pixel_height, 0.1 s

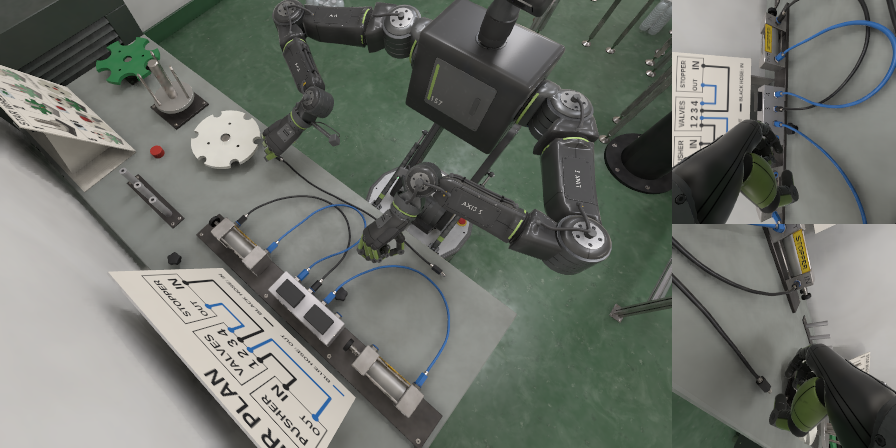R -207 841 608, -41 84 36, -66 0 -75, 14, tips 18 26 107, 17 68 108, 6 43 74, -10 40 66, -21 39 59. L 88 779 242, 17 82 -55, 98 -9 18, 14, tips 17 -26 106, 17 -68 107, 6 -43 74, -10 -40 66, -21 -39 60. Base. Camera 885, -3 92 39, 100 3 0

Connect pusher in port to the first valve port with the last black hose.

R275148044500500500500t500500500i500501500m500500500r500501499l501500500 L394259109500482501501t500501500i500500500m500500500r500500499l500500500 B500500500
